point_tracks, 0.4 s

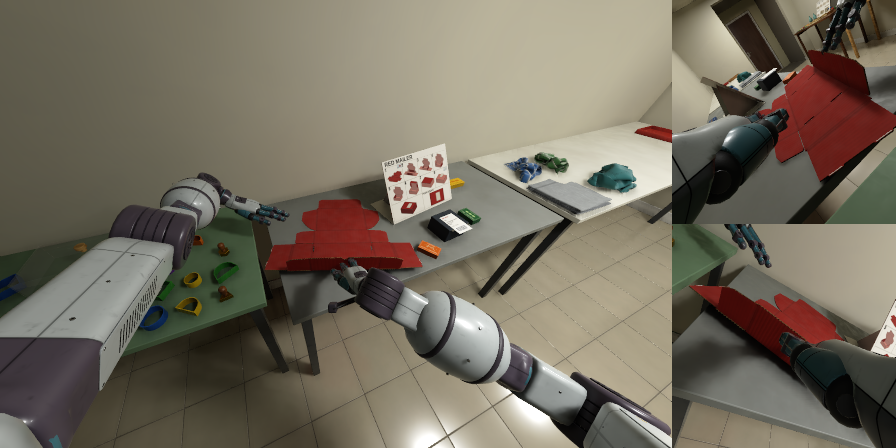R 53 233 698, 0 74 67, -14 -66 74, 33, tips 72 128 92, 38 174 124, 6 189 126. L -332 13 962, 17 72 67, -98 20 3, 35, tips 72 -128 92, 38 -178 119, 6 -189 126. Base. Head 0 42. Camera 1515, 0 -74 -67
0: (354.3, 275.3, 0.617)
1: (353.7, 305.9, 0.678)
2: (350.4, 290.3, 0.717)
3: (0.072, 0.128, 0.092)
4: (0.038, 0.174, 0.124)
5: (0.006, 0.189, 0.126)
10: (245.5, 204.5, 0.881)
11: (251.5, 227.4, 0.963)
12: (264.0, 224.8, 0.961)
13: (0.072, -0.128, 0.092)
14: (0.038, -0.178, 0.119)
15: (0.006, -0.189, 0.126)
base: (0.000, 0.000, 0.000)
head: (-0.002, 0.735)

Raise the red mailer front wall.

0: (354.3, 275.3, 0.618)
1: (353.7, 305.9, 0.679)
2: (350.4, 290.3, 0.718)
4: (0.038, 0.177, 0.119)
5: (0.006, 0.190, 0.126)
10: (245.5, 204.6, 0.882)
11: (251.6, 227.5, 0.964)
12: (264.0, 224.9, 0.962)
14: (0.038, -0.177, 0.120)
base: (0.017, 0.000, 0.000)
